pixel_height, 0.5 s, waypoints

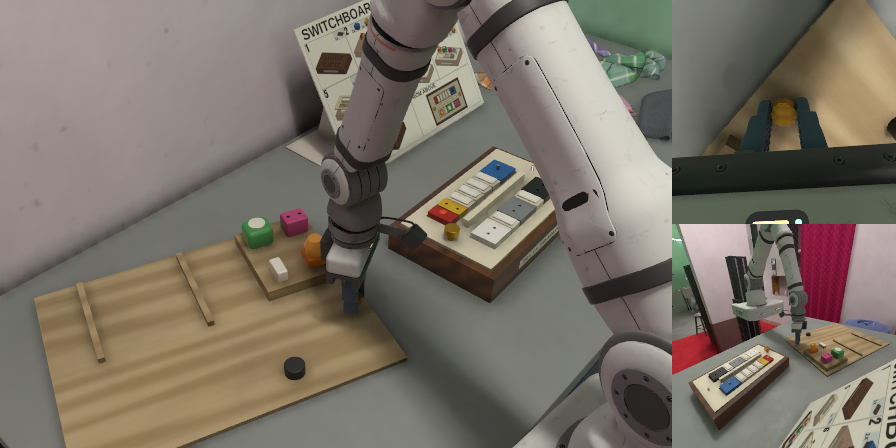R 19 750 766, 1 100 0, -30 0 -95, 24. Base. Camera 788, -1 62 78, 100 1 0

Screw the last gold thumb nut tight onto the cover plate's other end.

R394239102500464501488 B500500500
